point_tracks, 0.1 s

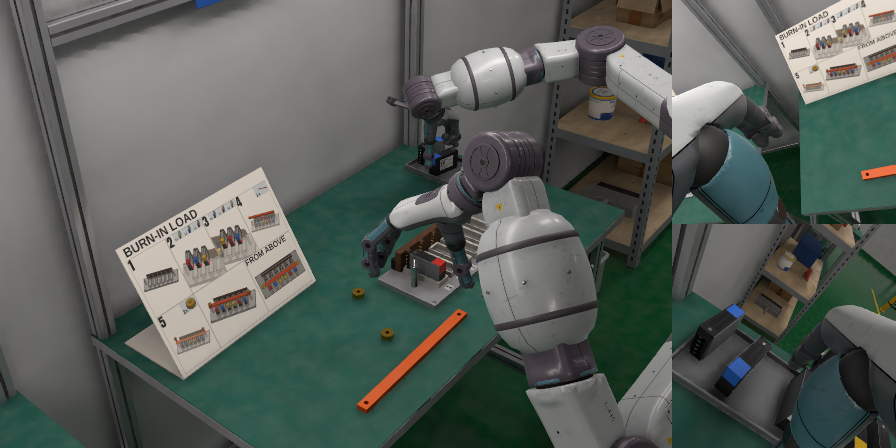R 291 -198 2261, 9 81 58, 64 -49 59, 76, tips 21 -8 153, 22 122 155, 9 55 93. L 133 71 1289, 4 84 54, 93 17 -32, 119, tips 21 14 152, 30 -130 154, 6 -130 154. Base. Camera 1176, -3 -84 -54
0: (440.9, 111.4, 2.191)
1: (431.4, 158.3, 2.232)
2: (451.3, 142.9, 2.289)
3: (0.021, -0.008, 0.153)
4: (0.022, 0.122, 0.155)
5: (0.009, 0.055, 0.093)
10: (421.6, 203.1, 1.224)
11: (463.8, 277.2, 1.267)
12: (377.8, 260.8, 1.311)
13: (0.021, 0.014, 0.152)
14: (0.030, -0.130, 0.154)
15: (0.006, -0.130, 0.154)
base: (0.000, 0.000, 0.000)

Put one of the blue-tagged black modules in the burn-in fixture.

0: (442.5, 102.7, 2.237)
1: (431.0, 148.0, 2.281)
2: (454.6, 134.9, 2.330)
4: (0.021, 0.124, 0.155)
10: (421.8, 202.5, 1.224)
11: (464.0, 276.7, 1.266)
12: (377.9, 260.3, 1.311)
